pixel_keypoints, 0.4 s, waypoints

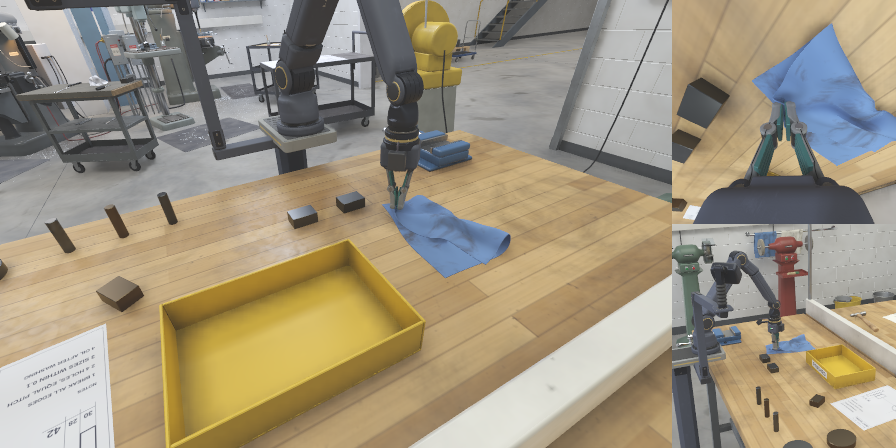R 133 -50 689, 5 83 56, 94 15 -31, 2. Camera 386, -5 -83 -56

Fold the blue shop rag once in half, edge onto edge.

R565375489555455491568457488
